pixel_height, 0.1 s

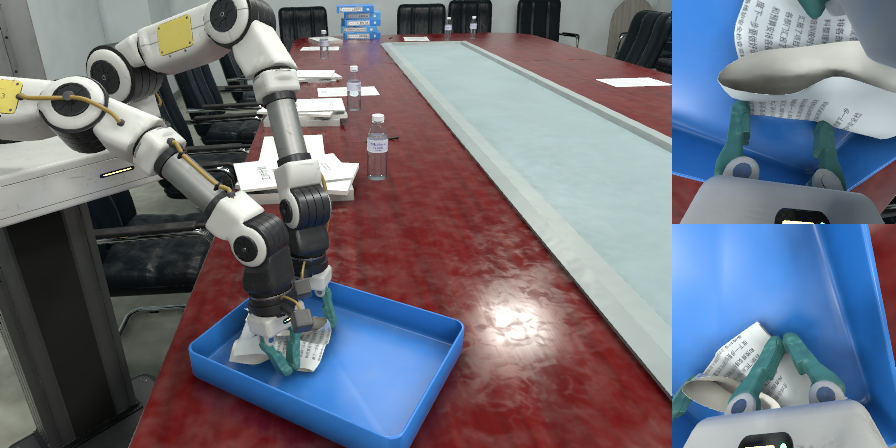R -80 515 589, 16 97 -19, -66 -4 -75, 0. L -58 516 704, -3 99 -10, -96 0 27, 71. Camera 535, -1 44 90, 100 2 0

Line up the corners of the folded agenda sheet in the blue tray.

R287364017500500500501 L305317017500500500501
